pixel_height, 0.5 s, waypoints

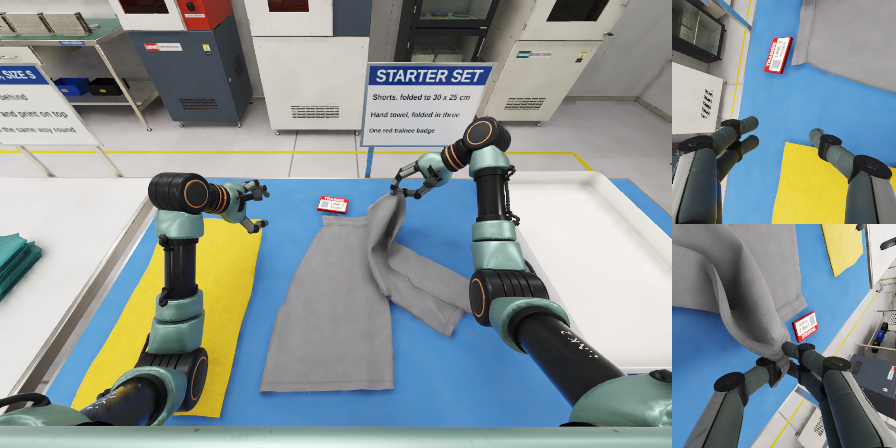R 169 470 509, -61 78 17, -69 -62 38, 0, tips 0 -6 146, 12 5 147, -12 5 148. L -191 477 449, 32 76 56, 10 56 -82, 55, tips 0 37 146, 12 -36 147, -12 -36 147. Base. Head 0 50. Camera 616, 0 77 64, 100 0 0

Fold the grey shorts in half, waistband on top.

R418195131497506511500t500525486i500482491m500480490 L261207139500500500501t500500500i500500500m500500500 B500500500
